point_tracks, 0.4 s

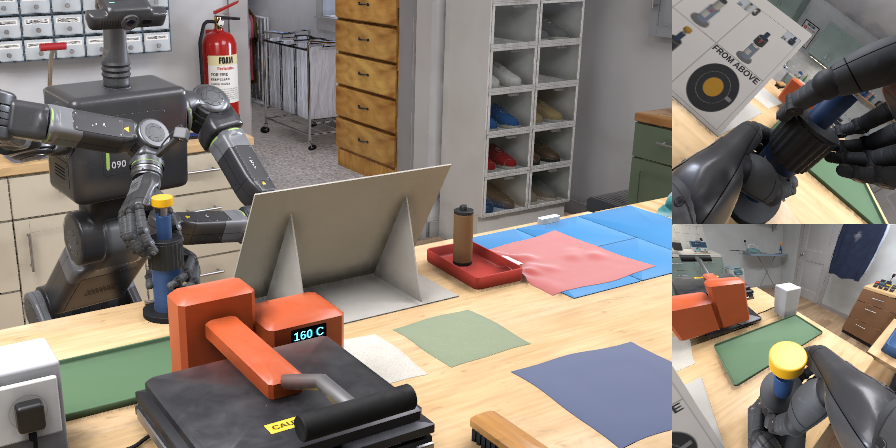R -322 34 1702, 45 89 4, -47 27 -84, 65, tips 15 6 124, 21 86 126, 4 86 126, -13 81 122, -28 82 109. L -328 115 1712, -31 55 -78, -94 -8 32, 32, tips 15 -25 123, 21 -70 124, 4 -74 124, -13 -79 121, -27 -88 110. Base. Camera 1539, 0 -95 -31
0: (134.0, 184.0, 1.697)
1: (177.3, 234.9, 1.738)
2: (148.6, 248.2, 1.666)
3: (0.015, 0.006, 0.124)
4: (0.021, 0.086, 0.126)
5: (0.004, 0.086, 0.126)
6: (-0.013, 0.081, 0.122)
7: (-0.028, 0.082, 0.109)
10: (188.5, 247.9, 1.805)
11: (148.5, 282.8, 1.720)
12: (173.0, 285.8, 1.704)
13: (0.015, -0.025, 0.123)
14: (0.021, -0.070, 0.124)
15: (0.004, -0.074, 0.124)
16: (-0.013, -0.079, 0.121)
17: (-0.027, -0.088, 0.110)
base: (0.000, 0.000, 0.000)

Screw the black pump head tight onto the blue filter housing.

0: (125.2, 191.5, 1.650)
1: (157.2, 233.8, 1.746)
2: (166.1, 250.6, 1.657)
3: (0.015, -0.002, 0.124)
4: (0.021, 0.093, 0.126)
5: (0.004, 0.093, 0.126)
6: (-0.013, 0.093, 0.122)
7: (-0.027, 0.094, 0.108)
10: (187.9, 249.6, 1.806)
11: (151.3, 285.2, 1.720)
12: (168.7, 287.5, 1.708)
13: (0.017, -0.054, 0.114)
14: (0.020, -0.055, 0.121)
15: (0.004, -0.064, 0.121)
16: (-0.013, -0.072, 0.120)
17: (-0.027, -0.089, 0.110)
